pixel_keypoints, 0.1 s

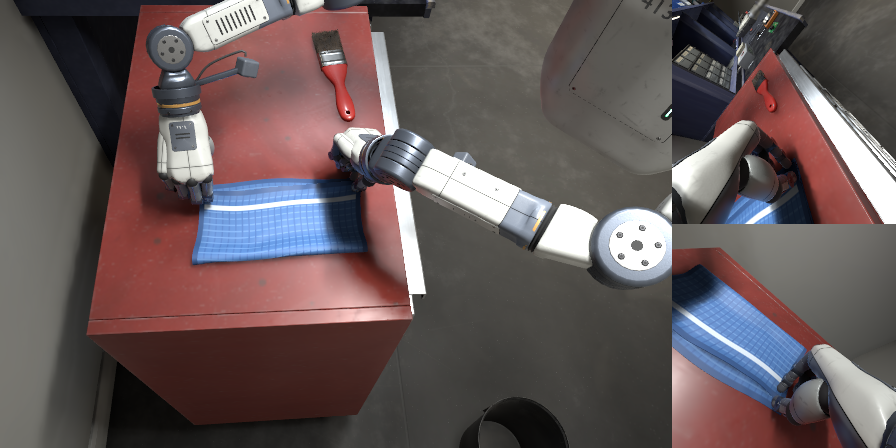R -203 -53 822, -4 48 87, 15 87 -47, 0, tips 15 37 125, 16 57 125, 6 44 74, -10 40 66, -21 39 60. L 32 -72 848, -27 49 83, 14 87 -47, 0, tips 16 -37 124, 16 -57 125, 6 -44 74, -10 -41 66, -22 -39 59. Camera 721, 6 -48 -87

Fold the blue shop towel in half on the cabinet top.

R357382505t500500500i500500500m500500500r500500500l500500499 L542365505518444503516425505t500500500i500500500m500500500r500500500l500500500
